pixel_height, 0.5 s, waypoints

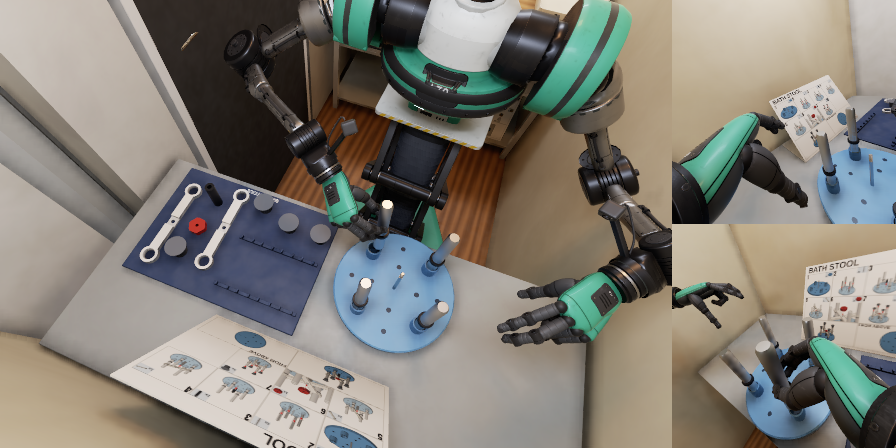R 104 613 317, 78 61 -9, -11 -1 -99, 18, tips 15 32 124, 23 65 125, 6 63 124, -10 43 56, -22 42 51. L 314 558 122, -58 81 -1, 62 45 64, 96, tips 15 12 123, 24 -105 124, 6 -106 125, -10 -40 66, -22 -39 60. Base. Camera 804, 2 89 45, 100 -2 0

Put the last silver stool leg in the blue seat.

R375230148500500506485t502518494i498488496m500493498r500500500l501500501 Lt500500500i500500500m500500500r500500500l500500500 B500500500
